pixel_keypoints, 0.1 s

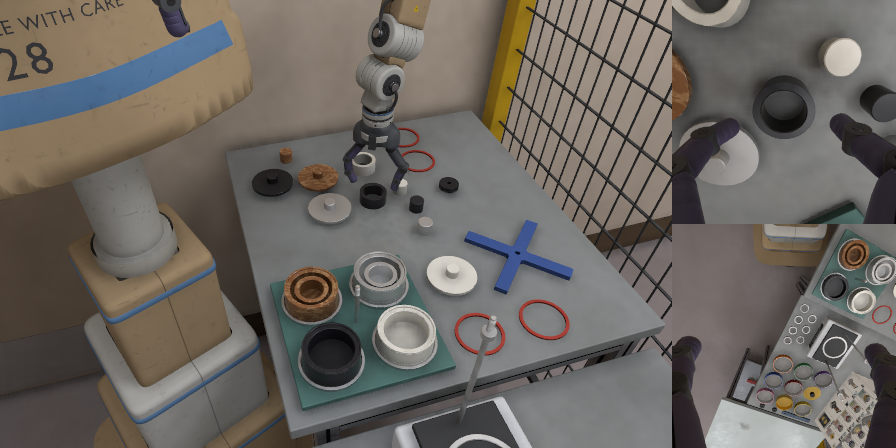R -178 -122 355, 0 72 69, 78 -44 45, 126, tips 0 -74 146, 0 74 147. L 79 -91 1088, 0 72 69, 95 21 -23, 72, tips 0 45 146, 0 -44 147. Base. Camera 740, -1 -72 -69

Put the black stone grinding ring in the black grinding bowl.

R162065500133281500339192500 L539364501556441502517430501t500500500i500500500 B500500500
